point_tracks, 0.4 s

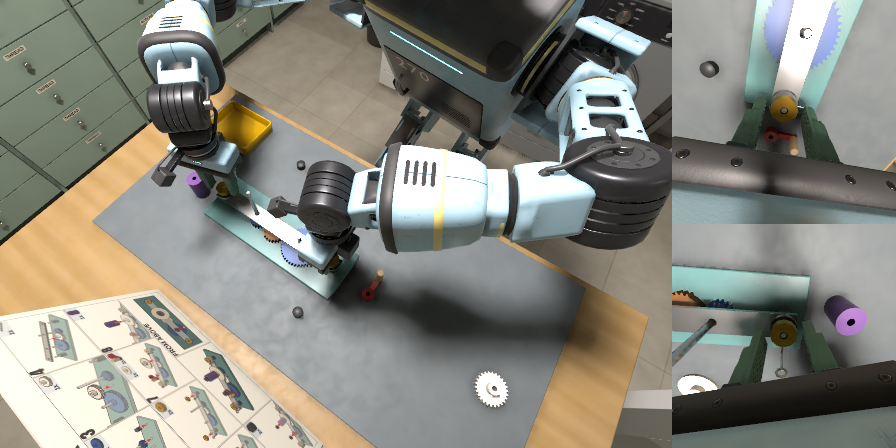R -230 -78 702, 0 45 89, -95 -28 14, 41. L -8 60 631, 1 45 89, 55 -74 37, 40. Base. Camera 676, 0 -45 -89
0: (200.1, 145.3, 0.595)
1: (234.7, 188.1, 0.698)
2: (207.3, 180.2, 0.707)
10: (328.9, 226.8, 0.524)
11: (339.5, 243.5, 0.642)
12: (320.8, 269.4, 0.619)
base: (0.000, 0.000, 0.000)

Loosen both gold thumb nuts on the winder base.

0: (199.6, 144.3, 0.592)
1: (223.8, 194.3, 0.688)
2: (217.3, 172.7, 0.711)
10: (329.0, 226.0, 0.522)
11: (345.5, 254.1, 0.630)
12: (314.9, 257.2, 0.628)
